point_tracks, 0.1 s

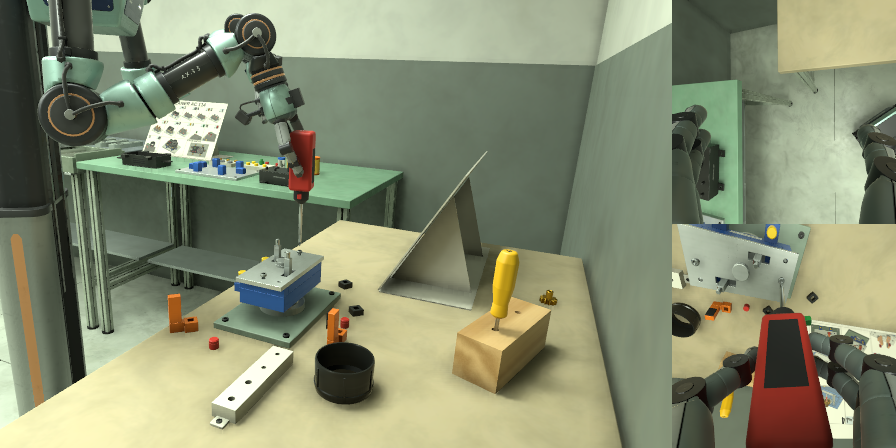R -66 -107 893, 32 92 24, 12 -29 95, 36, tips 0 -26 144, 12 27 146, -12 27 146. L -166 -330 1383, 41 83 37, -43 53 -73, 126, tips 0 75 145, 12 -74 147, -12 -74 147. Base. Camera 418, 5 -96 -28
0: (276.4, 101.8, 0.864)
1: (296.3, 168.0, 0.866)
2: (302.1, 162.6, 0.919)
3: (0.000, -0.026, 0.144)
4: (0.012, 0.027, 0.146)
5: (-0.012, 0.027, 0.146)
10: (257.2, 67.6, 1.339)
11: (263.2, 117.1, 1.330)
12: (289.7, 98.6, 1.436)
13: (0.000, 0.075, 0.145)
14: (0.012, -0.074, 0.147)
15: (-0.012, -0.074, 0.147)
base: (0.000, 0.000, 0.000)

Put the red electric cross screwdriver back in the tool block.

0: (276.0, 101.3, 0.864)
1: (296.7, 166.7, 0.873)
2: (300.9, 162.8, 0.912)
3: (0.000, 0.003, 0.133)
4: (0.012, 0.002, 0.137)
5: (-0.012, 0.003, 0.138)
10: (256.9, 67.6, 1.339)
11: (262.9, 117.1, 1.330)
12: (289.5, 98.6, 1.436)
